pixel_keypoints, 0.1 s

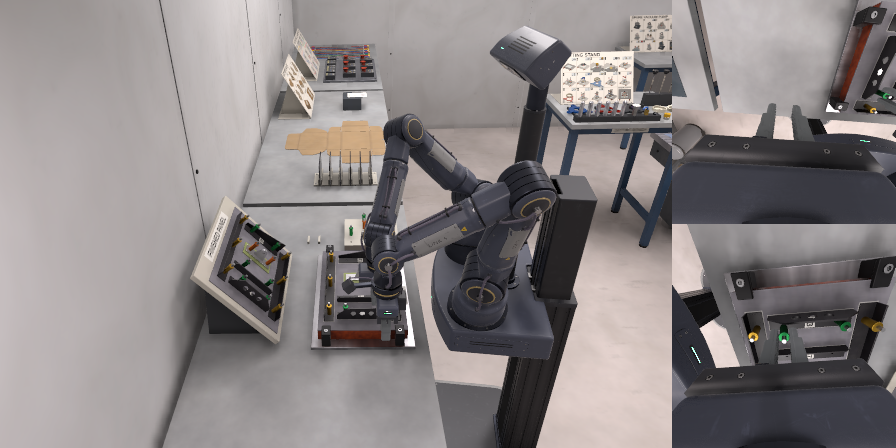R 122 221 1518, 3 84 54, -100 2 3, 15. L 118 255 1253, 3 84 54, 2 -54 84, 22. Base. Camera 1966, -3 -84 -54

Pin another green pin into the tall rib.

R541567504545616504538616504 B500500500
